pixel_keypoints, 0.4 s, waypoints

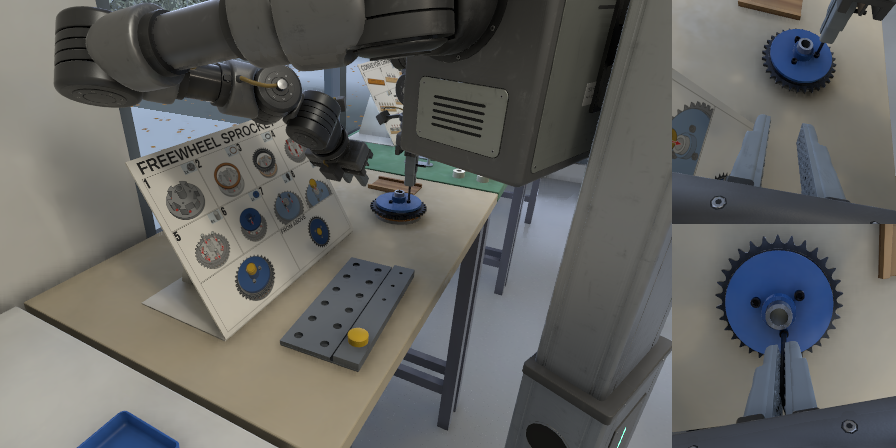R 172 -102 1047, 0 89 45, 45 -40 80, 5. L 40 -93 906, 37 35 86, 86 24 -46, 24. Base. Camera 1358, 0 -89 -45

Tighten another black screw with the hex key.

R577353497574431499571427495 L497385500 B500500500
